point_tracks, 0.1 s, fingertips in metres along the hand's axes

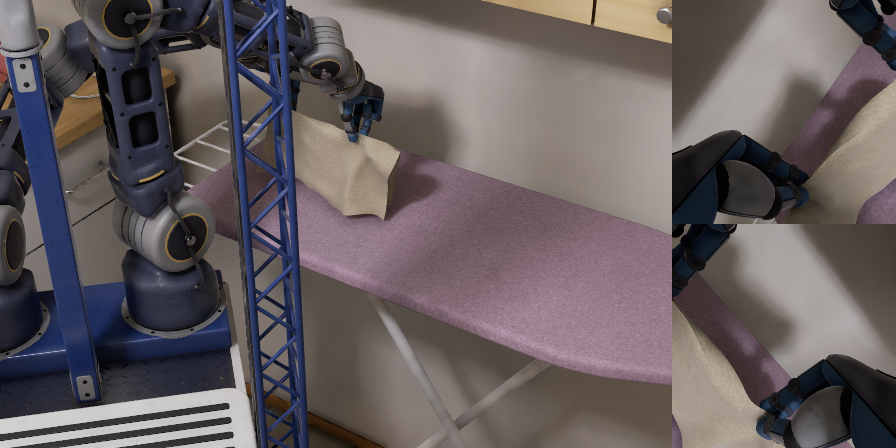R 37 -148 1797, 2 83 56, 60 -46 65, 0, tips 13 27 104, 21 37 104, 5 38 106, -9 36 47. L -83 -199 1879, 3 84 55, -66 43 -61, 0, tips 14 -33 105, 22 -40 105, 3 -40 105, -8 -36 47. Camera 1906, -3 -83 -55
0: (357.0, 62.8, 1.730)
1: (354.1, 133.3, 1.791)
2: (361.5, 128.3, 1.804)
3 thumb: (0.013, 0.027, 0.104)
4 index: (0.021, 0.037, 0.104)
5 middle: (0.005, 0.038, 0.106)
6 ring: (-0.009, 0.036, 0.047)
10: (281.6, 38.3, 1.813)
11: (281.7, 106.8, 1.873)
12: (289.9, 102.5, 1.885)
13 thumb: (0.014, -0.033, 0.105)
14 index: (0.022, -0.040, 0.105)
15 middle: (0.003, -0.040, 0.105)
16 ring: (-0.008, -0.036, 0.047)

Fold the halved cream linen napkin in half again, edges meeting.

0: (357.1, 62.5, 1.731)
1: (354.5, 133.3, 1.791)
2: (361.8, 128.3, 1.804)
3 thumb: (0.015, 0.047, 0.097)
4 index: (0.016, 0.029, 0.100)
5 middle: (0.004, 0.028, 0.100)
10: (282.2, 38.4, 1.813)
11: (282.0, 106.6, 1.873)
12: (290.3, 102.3, 1.885)
13 thumb: (0.015, -0.055, 0.095)
14 index: (0.017, -0.030, 0.100)
15 middle: (0.004, -0.031, 0.100)
16 ring: (-0.008, -0.035, 0.048)
